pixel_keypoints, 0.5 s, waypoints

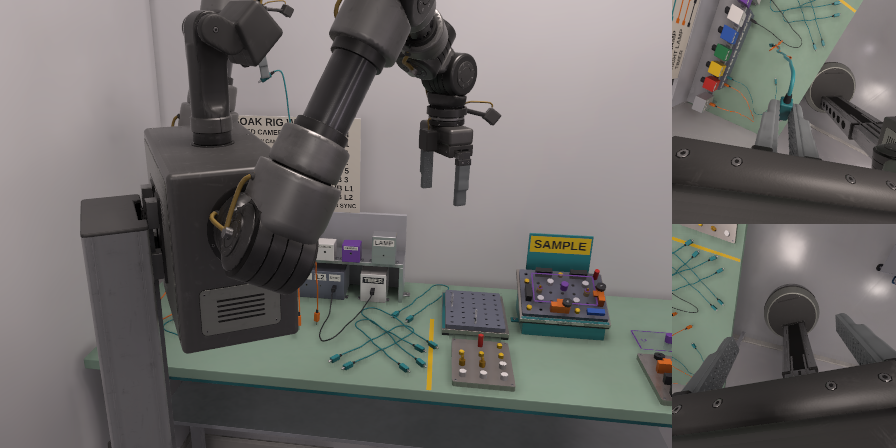R 194 -62 1151, 0 94 33, 35 31 -88, 110. L -174 -371 1543, 16 92 35, 12 33 -94, 12. Base. Camera 883, 0 -94 -33

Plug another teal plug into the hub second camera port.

R610351500590435500625463500 L420198500430274503430272496 B500500500
